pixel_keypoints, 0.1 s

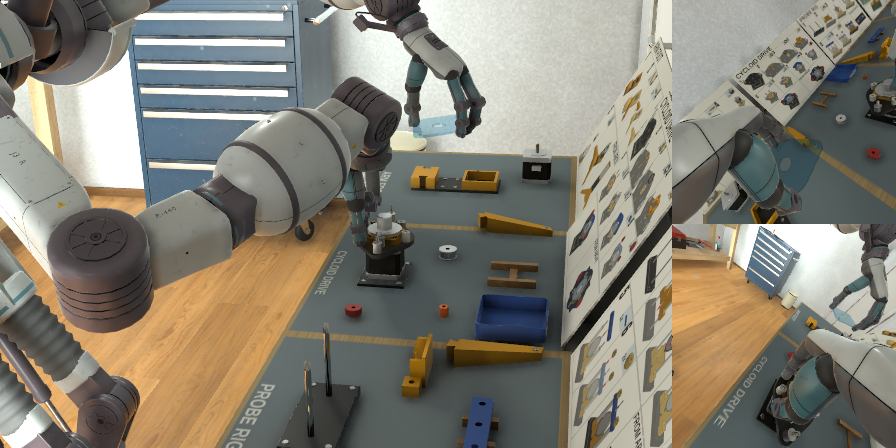R 41 4 1601, 3 93 38, 13 -38 92, 21, tips 22 29 154, 22 88 155, 9 54 93. L 189 -188 1830, 4 93 37, -79 -20 58, 88, tips 21 -4 154, 34 -112 155, 9 -111 154. Base. Camera 691, -4 -93 -37

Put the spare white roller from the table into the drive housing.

R523396500523508501526495498t500500500i500498500m500500500 L601250500580341498623351502t502474500i499513500m500513498 B500500500
